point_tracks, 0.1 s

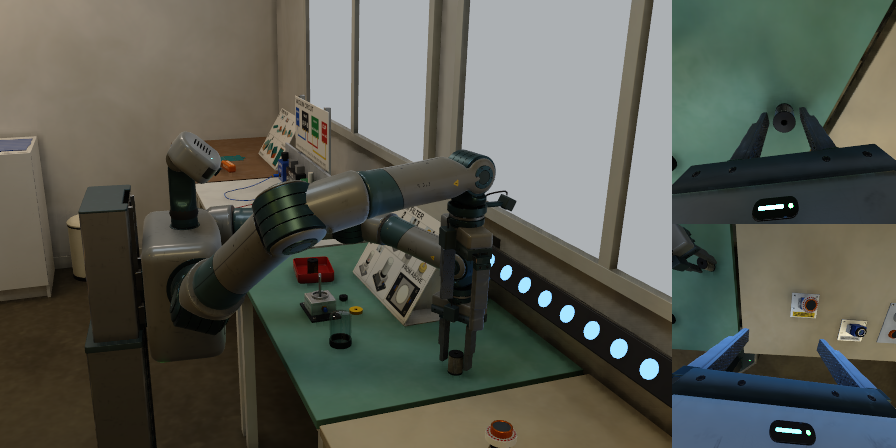R 232 155 1295, 0 95 31, 23 31 -92, 128. L 296 337 1718, 0 95 32, 74 22 -64, 58. Base. Camera 890, 0 -95 -31
0: (463.6, 245.6, 1.257)
1: (444.6, 290.4, 1.363)
2: (476.4, 323.6, 1.226)
10: (457.5, 315.1, 1.680)
11: (468.2, 364.6, 1.693)
12: (441.5, 353.9, 1.743)
base: (0.000, 0.000, 0.000)

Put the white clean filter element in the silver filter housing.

0: (463.5, 245.5, 1.257)
1: (444.5, 290.3, 1.363)
2: (476.3, 323.5, 1.227)
10: (457.3, 315.2, 1.680)
11: (468.2, 364.6, 1.693)
12: (441.5, 354.0, 1.742)
